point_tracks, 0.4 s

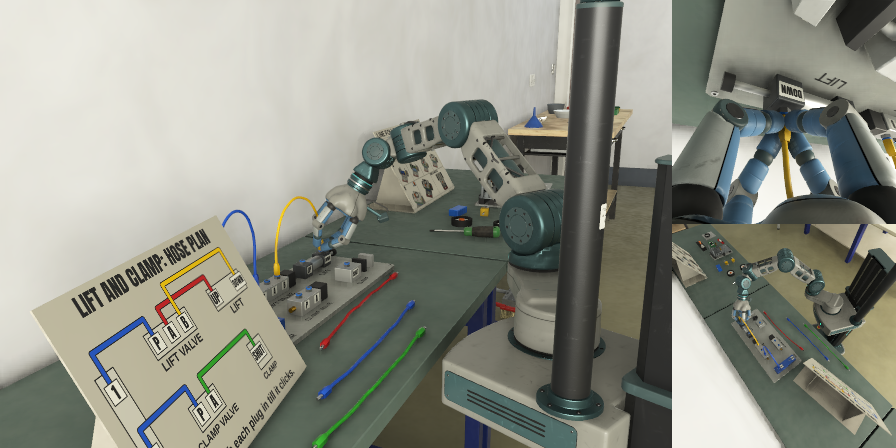R -35 46 1578, -54 83 16, -57 -22 -79, 8, tips 0 -13 154, 13 0 155, 0 14 155, -13 0 155. Base. Camera 521, -3 -97 -26
0: (346.8, 201.3, 1.559)
1: (324.1, 242.7, 1.589)
2: (317.5, 240.6, 1.567)
3: (0.000, -0.013, 0.154)
4: (0.013, 0.000, 0.155)
5: (0.000, 0.014, 0.155)
6: (-0.013, 0.000, 0.155)
base: (0.000, 0.000, 0.000)

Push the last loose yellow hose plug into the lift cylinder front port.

0: (345.8, 199.5, 1.559)
1: (323.9, 241.4, 1.590)
2: (316.3, 238.9, 1.565)
3: (0.000, -0.015, 0.154)
4: (0.015, 0.000, 0.155)
5: (0.000, 0.016, 0.155)
6: (-0.015, 0.000, 0.155)
